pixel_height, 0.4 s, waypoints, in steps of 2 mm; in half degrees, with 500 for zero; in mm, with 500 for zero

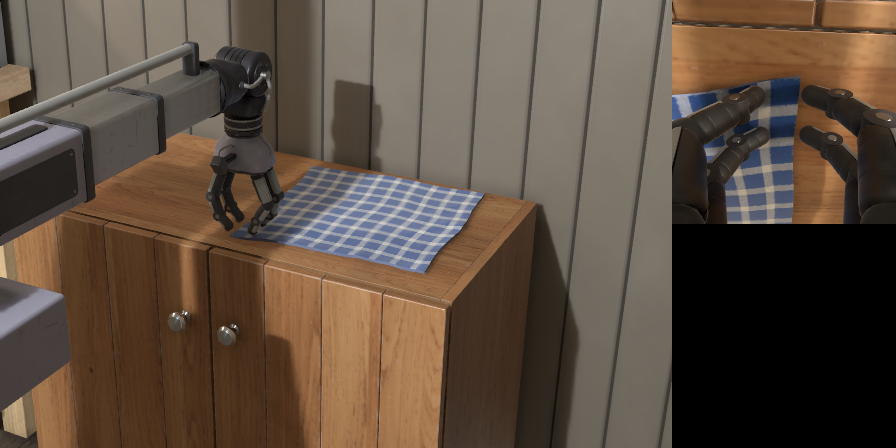R -135 746 1627, 0 100 0, -92 0 39, 26, tips 18 -21 147, 18 21 146, -18 20 146, -18 -20 146. Camera 1568, 0 42 91, 100 -1 0

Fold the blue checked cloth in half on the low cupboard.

R245223408t500500499i500500500m500500500r500500500
